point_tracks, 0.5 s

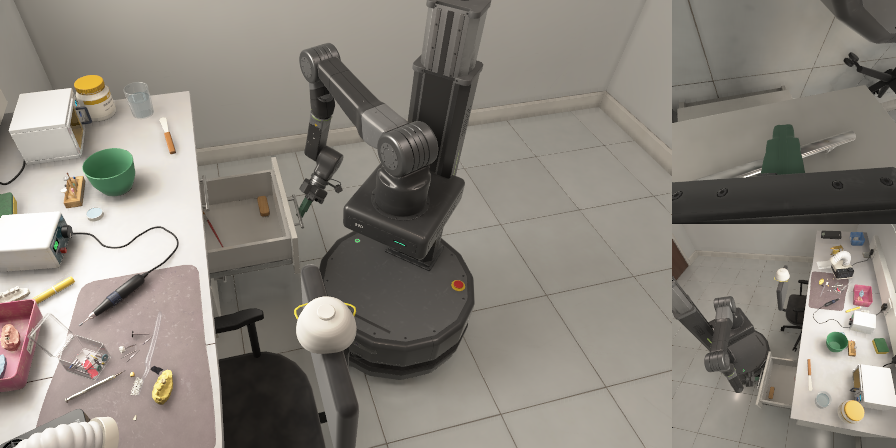R -128 -36 1861, -49 86 16, 47 41 -78, 0. Camera 1689, 1 -69 -72
0: (315.7, 184.2, 1.842)
1: (298.3, 212.0, 1.869)
2: (300.6, 214.2, 1.853)

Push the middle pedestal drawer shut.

0: (292.6, 188.5, 1.827)
1: (275.4, 216.3, 1.854)
2: (277.7, 218.7, 1.837)
